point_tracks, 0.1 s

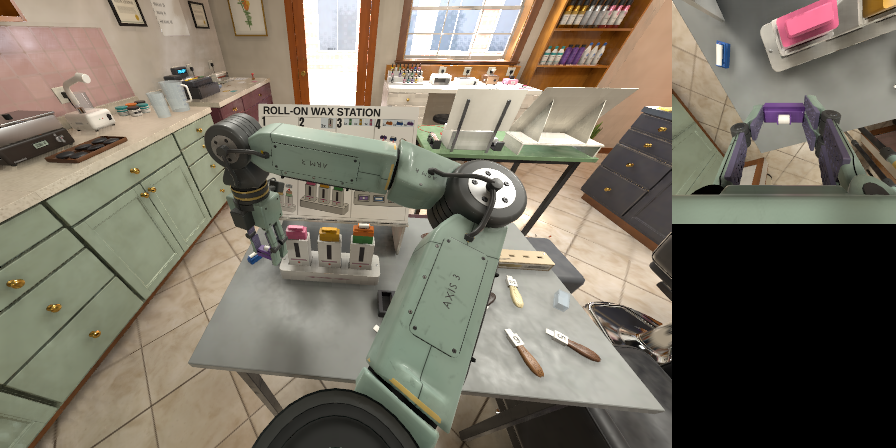R -155 58 509, 0 76 65, 91 27 -31, 49. Base. Camera 537, 0 -76 -65
0: (254.6, 205.4, 0.431)
1: (254.5, 243.9, 0.520)
2: (279.6, 253.0, 0.498)
base: (0.000, 0.000, 0.000)

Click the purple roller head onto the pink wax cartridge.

0: (260.7, 180.0, 0.418)
1: (260.2, 225.6, 0.502)
2: (284.5, 230.6, 0.490)
